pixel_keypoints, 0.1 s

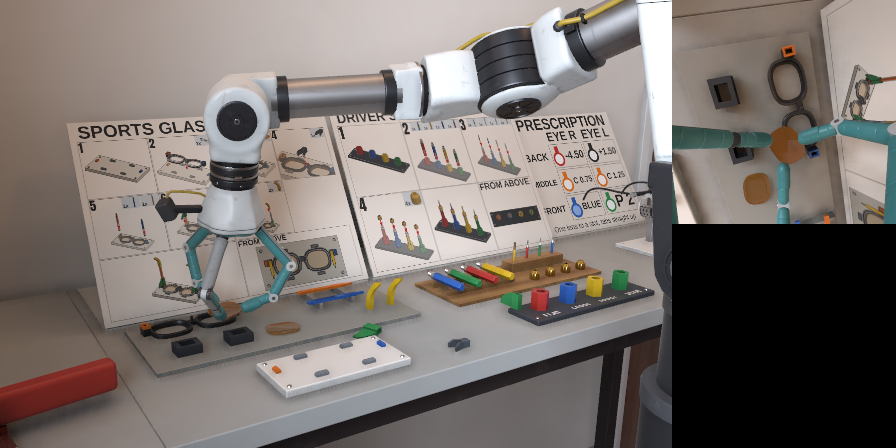R -148 137 943, -10 92 37, 19 -34 92, 35, tips 0 -22 167, 22 12 168, -22 12 168. Camera 369, 0 -97 -24

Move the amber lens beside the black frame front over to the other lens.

R413524527403654529421638510t500504498i493496497m507497497
